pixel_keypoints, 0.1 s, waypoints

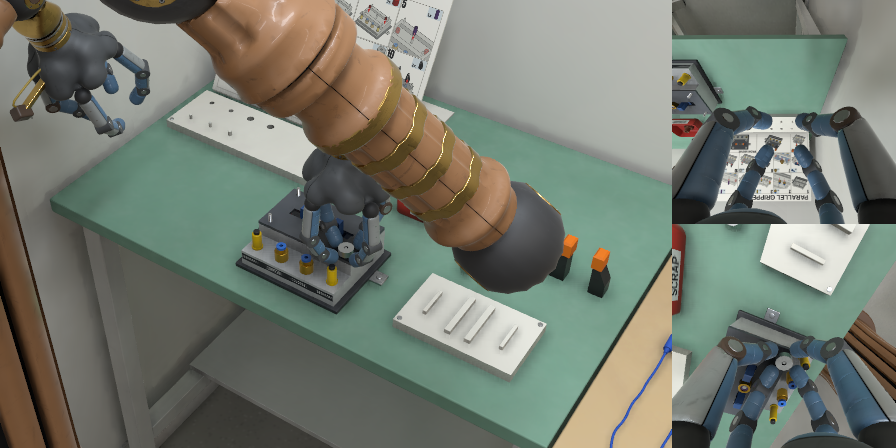R 15 33 1515, 0 76 65, -83 36 -43, 30, tips 0 -25 179, 25 0 179, 0 25 179, -25 0 179. L -336 -181 1542, 26 41 87, -94 33 12, 50, tips 0 35 179, 35 0 179, 0 -35 179, -34 0 179. Base. Camera 1102, 0 -75 -66

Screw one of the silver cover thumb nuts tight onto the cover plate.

R510436500520524499498538502t500506500i493500500m500495500r505500500 L240253500258330500297307501t500500499i500500500m500500500r500500500 B500500500
